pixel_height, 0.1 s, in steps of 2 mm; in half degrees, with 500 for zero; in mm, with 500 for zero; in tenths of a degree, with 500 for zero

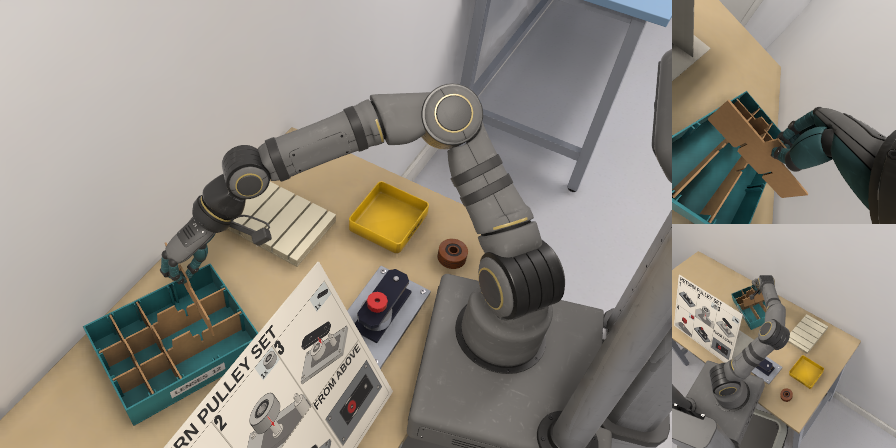R -231 943 671, -13 99 4, -83 -9 -54, 0, tips 14 36 103, 18 46 104, 6 46 104. Base. Camera 1981, 1 77 64, 100 -1 0

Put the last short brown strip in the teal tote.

R184288509500493500500t503524486i498484491m499490494 B500500500
